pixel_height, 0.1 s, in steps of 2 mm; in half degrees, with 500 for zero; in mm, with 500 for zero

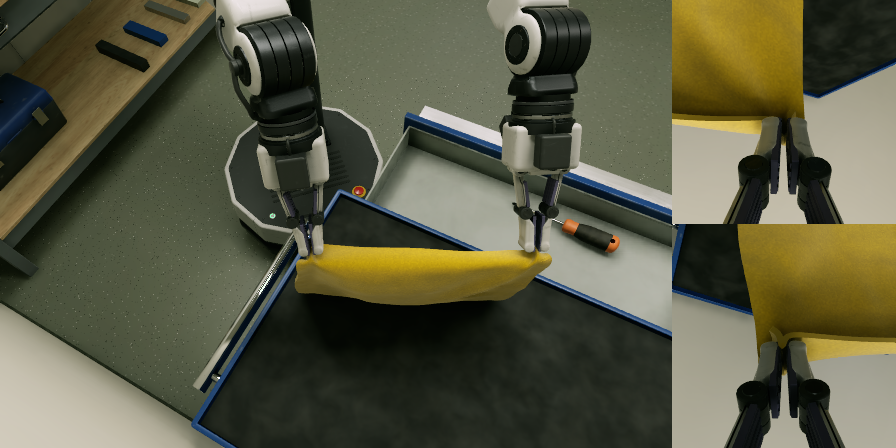R -61 560 285, 9 85 -51, 99 -5 9, 3. L 206 560 283, 2 72 -69, 100 1 3, 3. Camera 1766, -5 88 48, 100 5 0

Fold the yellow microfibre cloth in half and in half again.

R310266590487501503497 L531264590487500500497
